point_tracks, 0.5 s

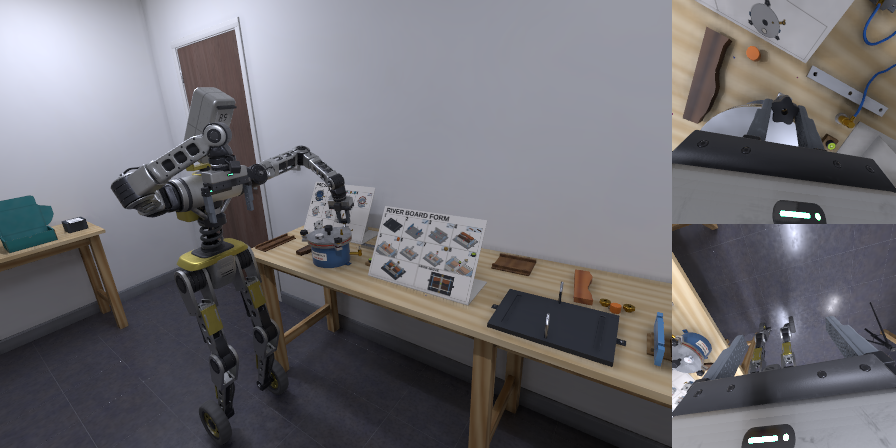R -286 -33 967, 8 94 33, -64 30 -71, 110. L 40 -17 1681, 19 83 52, 90 8 -44, 33. Base. Camera 699, -9 -94 -33
0: (223.1, 167.9, 0.928)
1: (250.3, 204.8, 1.013)
2: (210.4, 218.0, 0.921)
10: (338.8, 197.7, 1.618)
11: (348.4, 219.8, 1.669)
12: (338.4, 219.0, 1.693)
base: (0.000, 0.000, 0.000)

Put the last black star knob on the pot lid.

0: (222.9, 168.0, 0.928)
1: (250.2, 204.8, 1.013)
2: (210.2, 218.0, 0.921)
10: (338.9, 198.4, 1.620)
11: (347.5, 220.5, 1.673)
12: (339.4, 219.8, 1.692)
